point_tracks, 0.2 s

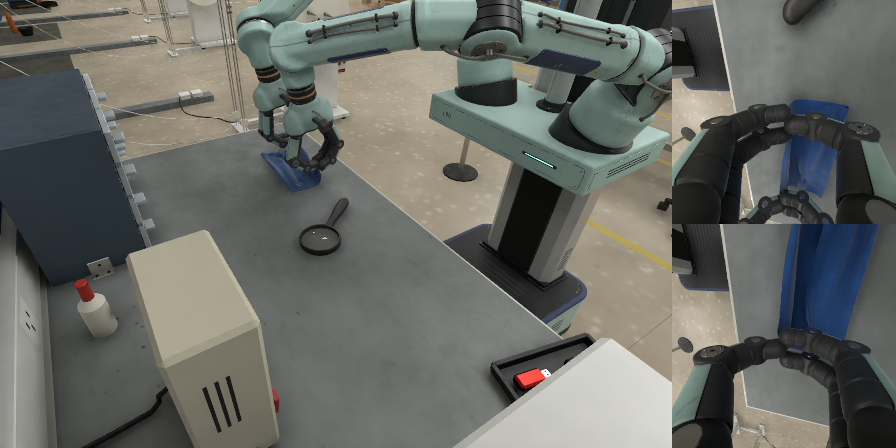R -121 -221 1082, 19 71 68, -85 46 -24, 0, tips 0 -8 158, 15 4 159, -15 6 159. L -41 -138 975, 16 71 68, -81 49 -32, 0, tips 0 12 157, 15 -1 159, -15 -2 159. Camera 532, 1 -79 -61
0: (276.5, 98.3, 1.000)
1: (292.8, 138.2, 1.085)
2: (286.2, 141.3, 1.080)
3: (0.000, -0.008, 0.158)
4: (0.015, 0.004, 0.159)
5: (-0.015, 0.006, 0.159)
10: (307.7, 120.8, 0.893)
11: (314.6, 167.0, 0.972)
12: (321.5, 163.2, 0.978)
13: (0.000, 0.012, 0.157)
14: (0.015, -0.001, 0.159)
15: (-0.015, -0.002, 0.159)

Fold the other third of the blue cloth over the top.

0: (266.2, 102.6, 0.993)
1: (286.6, 140.4, 1.079)
2: (279.9, 144.1, 1.075)
3: (0.000, 0.008, 0.146)
4: (0.015, -0.010, 0.151)
5: (-0.015, -0.007, 0.151)
10: (300.2, 125.2, 0.886)
11: (307.8, 170.3, 0.968)
12: (314.7, 166.4, 0.974)
13: (0.000, -0.004, 0.147)
14: (0.015, 0.011, 0.151)
15: (-0.015, 0.012, 0.151)
